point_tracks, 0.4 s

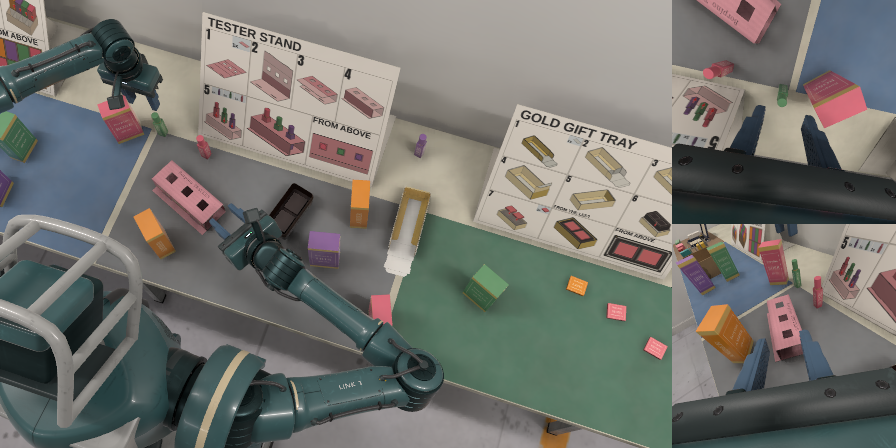R -222 -13 1397, -61 -46 64, 73 -64 24, 37. L -405 -259 1466, 1 35 94, -95 -30 12, 44. Base. Camera 1445, 0 -35 -94
0: (256.4, 245.2, 1.320)
1: (213.0, 225.6, 1.390)
2: (234.9, 207.5, 1.404)
10: (125.7, 67.4, 1.354)
11: (128.2, 95.2, 1.470)
12: (156.0, 103.7, 1.462)
base: (0.000, 0.000, 0.000)

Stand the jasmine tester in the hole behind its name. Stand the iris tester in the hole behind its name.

0: (277.2, 236.5, 1.273)
1: (236.1, 212.9, 1.350)
2: (260.6, 197.0, 1.363)
10: (125.7, 67.3, 1.353)
11: (128.2, 95.2, 1.470)
12: (156.0, 103.7, 1.462)
